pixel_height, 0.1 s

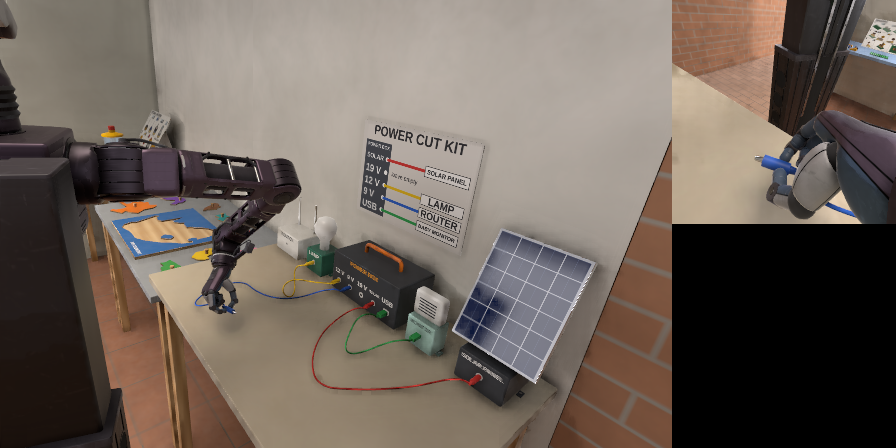R -230 587 812, 43 86 -28, -58 3 -81, 3, tips 14 27 91, 15 47 92, 6 37 56, -8 35 50, -18 34 45. Base. Camera 639, 3 37 93, 100 -8 0

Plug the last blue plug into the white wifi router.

R226310053500500500497t501504499i501496498m500500500r500500500l500500500 B553519499
